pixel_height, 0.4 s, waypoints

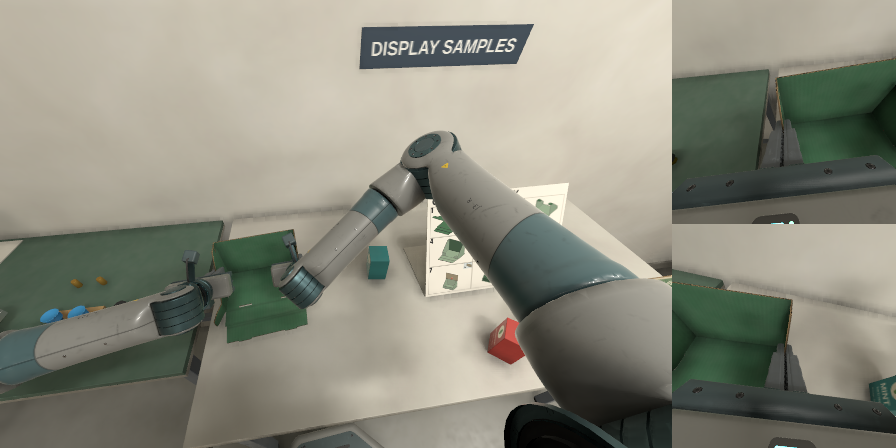R -110 597 454, -17 65 74, 97 0 23, 2. L -327 596 404, -18 64 74, 97 0 23, 2. Base. Head -11 45. Camera 683, 0 71 71, 100 0 0

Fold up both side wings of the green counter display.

R297259084502500501499 L218273085503500501498 B500500500 E501500
